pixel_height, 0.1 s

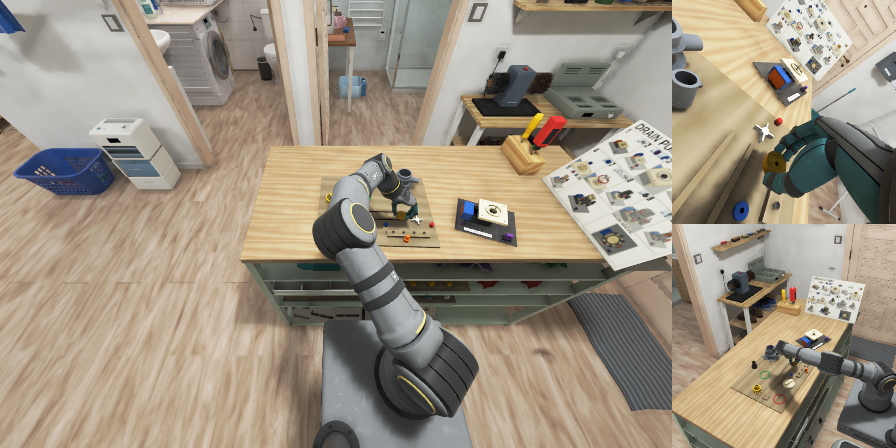R 221 610 503, 0 100 0, 98 0 -21, 25, tips 13 20 104, 20 58 105, 5 57 105. Base. Head 0 53. Camera 678, 0 80 60, 100 0 0

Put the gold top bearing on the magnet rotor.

R412209087500497500485t501507499i500497500m500497499 E501500
